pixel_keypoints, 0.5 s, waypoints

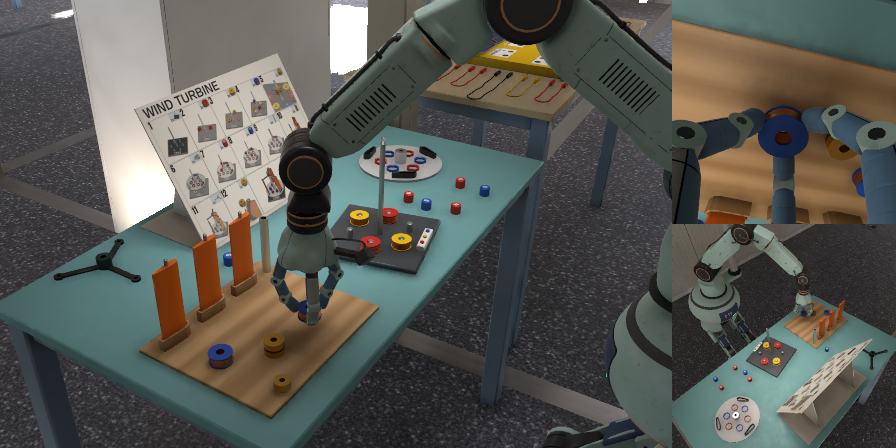R -42 130 1075, 0 86 50, -77 32 -55, 31, tips 0 -24 146, 21 12 146, -20 11 146. Base. Camera 713, 0 -86 -50

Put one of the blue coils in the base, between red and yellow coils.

R554441609559528598544539608t500512495i484491492m516491492
